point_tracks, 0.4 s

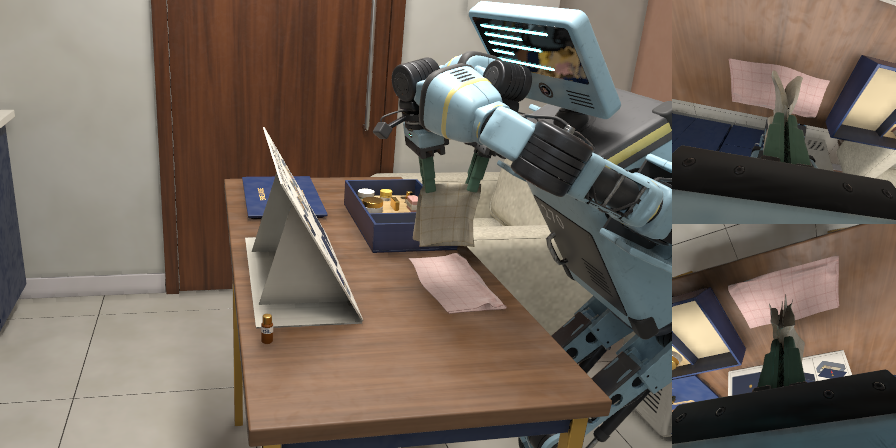R 270 -78 1323, -25 92 31, 18 36 -92, 3. L 182 -76 1307, 16 91 38, -17 -35 92, 3. Base. Camera 589, 4 -94 -35
0: (490.5, 125.4, 1.287)
1: (469.0, 182.0, 1.334)
2: (473.2, 185.5, 1.313)
10: (421.2, 124.9, 1.262)
11: (426.3, 182.5, 1.317)
12: (429.8, 186.0, 1.296)
base: (0.000, 0.000, 0.000)

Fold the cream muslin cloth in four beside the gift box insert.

0: (490.8, 125.5, 1.286)
1: (469.5, 182.3, 1.332)
2: (473.1, 185.3, 1.314)
10: (421.3, 124.9, 1.261)
11: (426.6, 182.7, 1.316)
12: (429.7, 185.7, 1.297)
base: (0.007, -0.052, -0.001)
